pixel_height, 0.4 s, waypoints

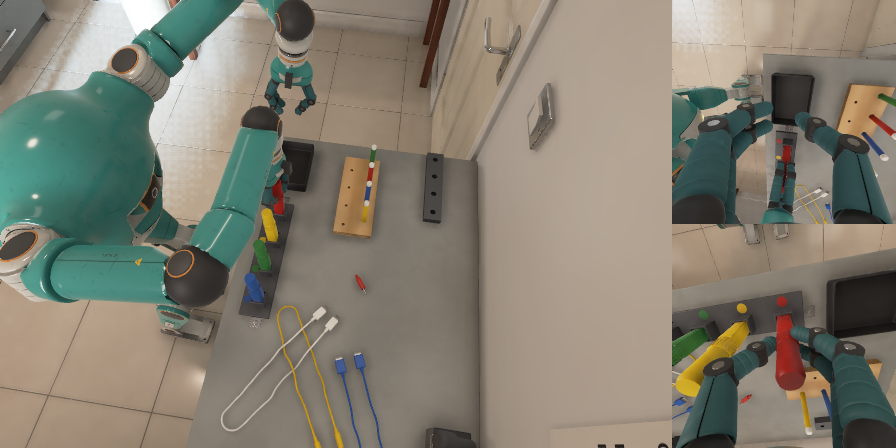R -125 834 516, 0 100 0, 25 0 97, 14, tips 0 -15 144, 12 15 145, -12 18 146. L -97 753 705, -12 99 2, 98 12 -15, 24, tips 0 21 146, 12 -20 146, -12 -20 146. Base. Camera 948, 1 89 47, 100 -2 0

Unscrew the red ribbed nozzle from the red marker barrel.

R276193114499397500486t500529484i500479491m500475489 L289106196500500500501t500500500i500499501m500499501 B500500500
